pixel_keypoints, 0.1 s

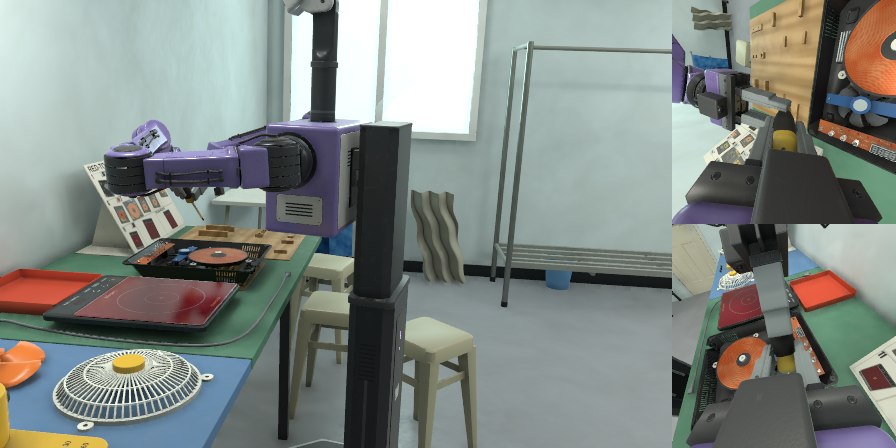R -418 -86 1749, -27 63 -73, -96 -10 27, 29. L -429 -102 1713, 17 54 82, -23 83 -51, 29. Base. Camera 510, 4 -97 -22

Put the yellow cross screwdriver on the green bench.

R371419500359455500347453499 L330404500346448505349439496 B500500500
